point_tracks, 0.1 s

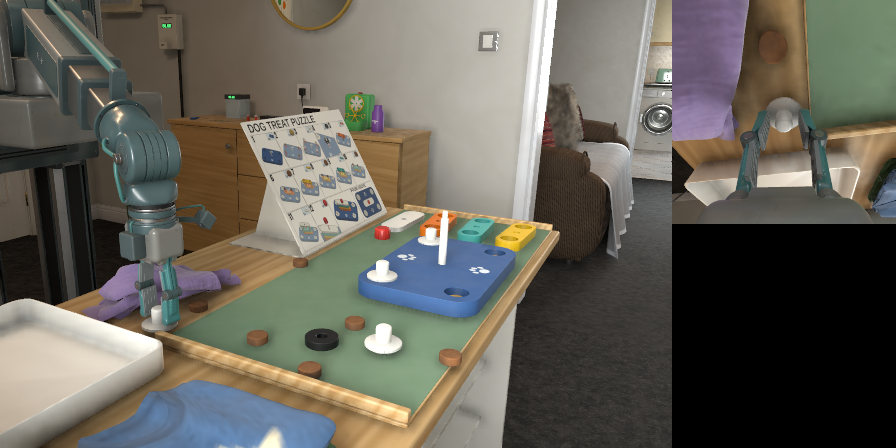R -261 127 866, -1 96 27, 81 17 -57, 38. Camera 389, 1 -96 -27
0: (153.0, 230.7, 0.834)
1: (146.6, 303.7, 0.882)
2: (171.4, 313.4, 0.850)

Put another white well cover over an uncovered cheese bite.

0: (152.8, 230.0, 0.833)
1: (151.4, 304.9, 0.875)
2: (166.2, 310.8, 0.856)
